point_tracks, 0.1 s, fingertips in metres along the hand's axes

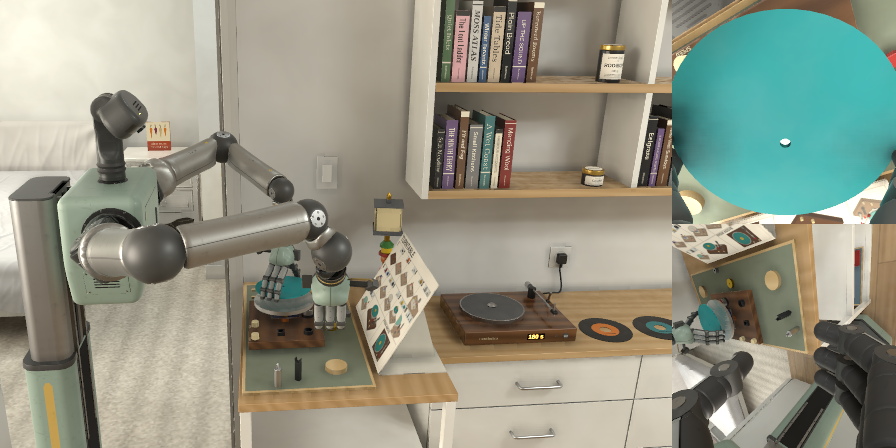R -13 182 1408, -3 55 83, 0 83 -55, 50, tips 0 -35 145, 23 33 147, 0 33 147, -23 33 146. L -160 199 2006, -3 95 30, 39 -26 88, 126, tips 0 94 132, 23 -90 136, 0 -91 135, -23 -89 136. Base. Camera 954, 2 -95 -32
0: (330.0, 280.3, 1.308)
1: (329.0, 292.5, 1.427)
2: (329.0, 321.9, 1.388)
3 thumb: (0.000, -0.035, 0.145)
4 index: (0.023, 0.033, 0.147)
5 middle: (0.000, 0.033, 0.147)
6 ring: (-0.023, 0.033, 0.146)
10: (283.1, 250.8, 1.970)
11: (293.5, 279.4, 2.070)
12: (271.7, 296.1, 1.942)
13 thumb: (0.000, 0.094, 0.132)
14 index: (0.023, -0.090, 0.136)
15 middle: (0.000, -0.091, 0.135)
16 ring: (-0.023, -0.089, 0.136)
base: (0.000, 0.000, 0.000)

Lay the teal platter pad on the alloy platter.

0: (329.9, 280.2, 1.308)
1: (328.9, 292.4, 1.427)
2: (328.8, 321.8, 1.388)
4 index: (0.023, 0.033, 0.146)
10: (283.3, 252.2, 1.972)
11: (293.7, 280.7, 2.072)
12: (271.9, 297.5, 1.943)
13 thumb: (0.000, 0.088, 0.136)
14 index: (0.023, -0.088, 0.137)
15 middle: (0.000, -0.083, 0.140)
16 ring: (-0.023, -0.088, 0.137)
